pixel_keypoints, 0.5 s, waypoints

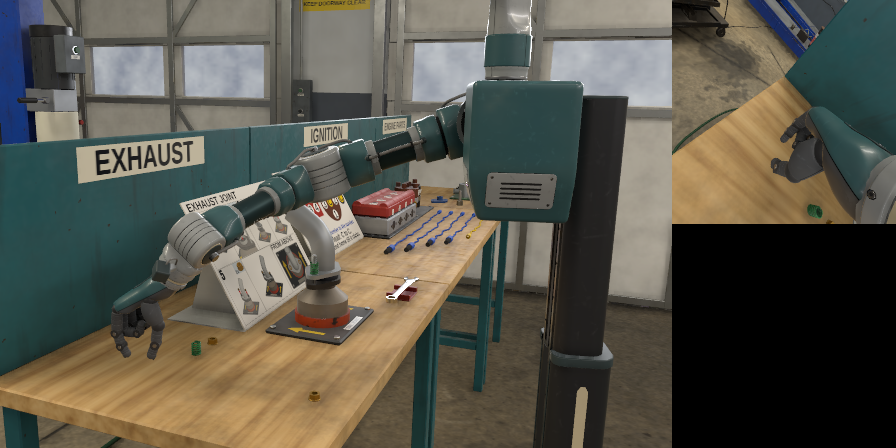R -336 216 1063, -1 98 20, -99 -4 14, 17, tips 15 24 124, 15 69 126, 6 44 74, -10 40 66, -21 39 60. Base. Camera 491, 2 -98 -20

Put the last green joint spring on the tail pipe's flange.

R303583500314685500297683500t500500500i500500500m500499500r500500499l500500500 B439512380
